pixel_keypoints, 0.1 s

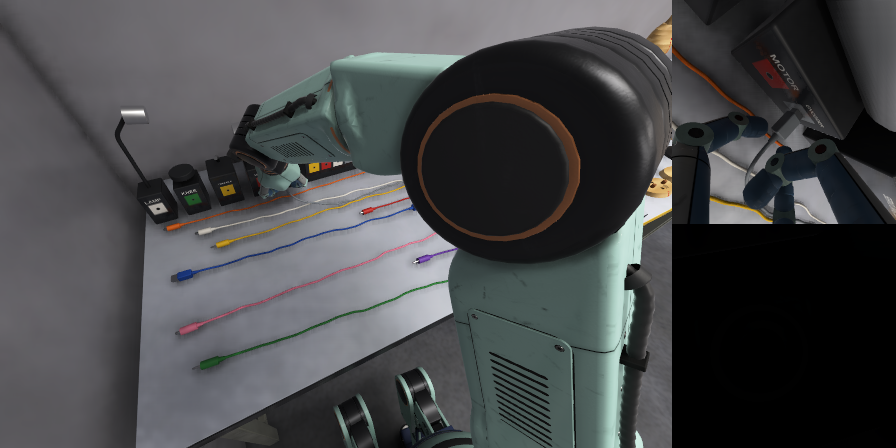R -128 -107 650, -5 9 99, 70 -70 10, 30, tips 0 -25 140, -18 -10 95, -20 12 147. Base. Camera 466, 0 -67 -75

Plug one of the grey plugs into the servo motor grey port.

R437413503442443506453424501t500501499i500500500m500500500
